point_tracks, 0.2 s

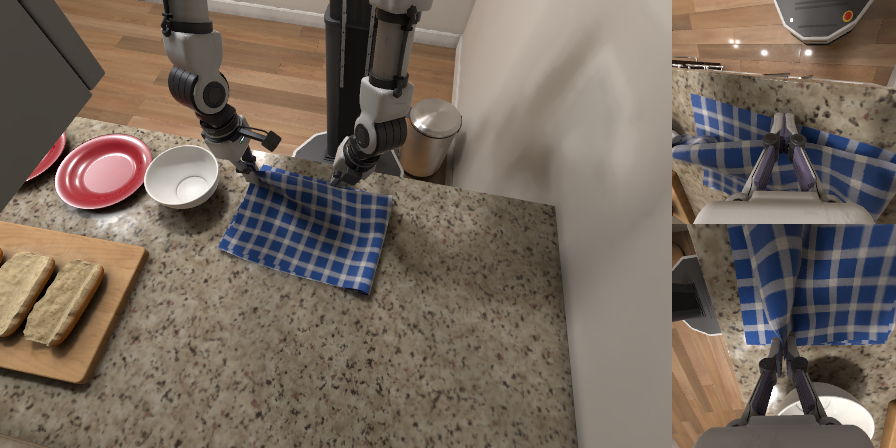R -177 -105 697, 15 48 86, -30 86 -42, 3. L 4 -100 739, -32 24 92, 92 32 23, 0. Camera 632, 1 -45 -89
0: (226.3, 132.4, 0.594)
1: (253.4, 168.9, 0.702)
2: (249.0, 177.6, 0.692)
10: (356.9, 155.6, 0.629)
11: (340.8, 180.1, 0.741)
12: (332.6, 176.9, 0.736)

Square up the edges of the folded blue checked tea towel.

0: (223.4, 132.1, 0.595)
1: (251.1, 168.0, 0.704)
2: (246.1, 177.6, 0.693)
10: (356.7, 156.1, 0.630)
11: (340.8, 180.4, 0.743)
12: (332.5, 177.2, 0.738)
